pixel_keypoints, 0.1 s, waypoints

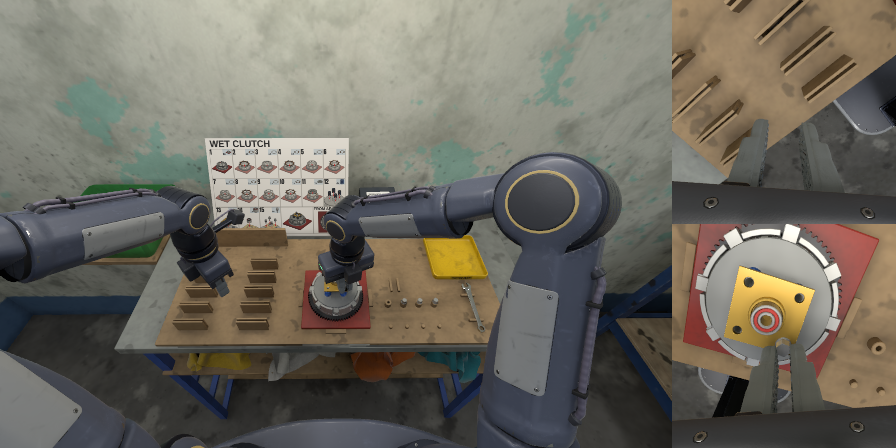R 21 146 707, 0 69 72, 92 -28 27, 9. L -252 133 649, 0 70 72, 71 51 -49, 24. Base. Camera 722, 0 -70 -72

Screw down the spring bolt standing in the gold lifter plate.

R507543500497588510516594489 L365538499388600500378581500 B500500500
